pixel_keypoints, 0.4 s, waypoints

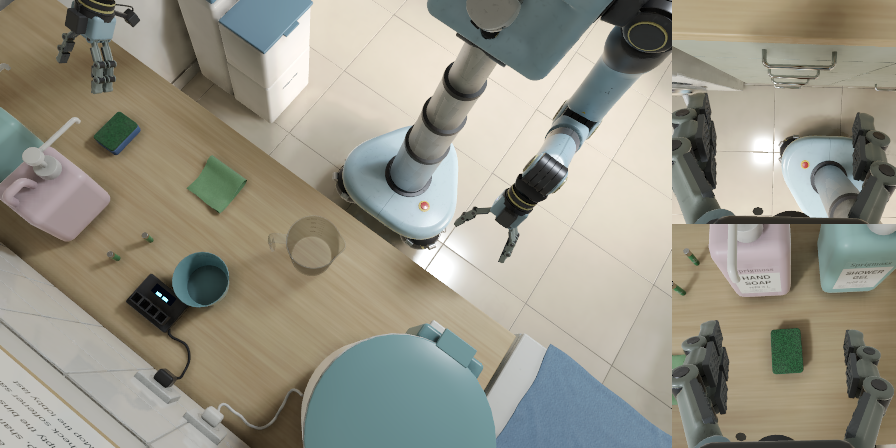R -529 -308 966, -46 72 52, -80 -60 11, 92. L 335 39 1090, -35 60 72, -80 -60 11, 104. Camera 2027, 8 -28 -96

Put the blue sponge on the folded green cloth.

R279248606 L653496596
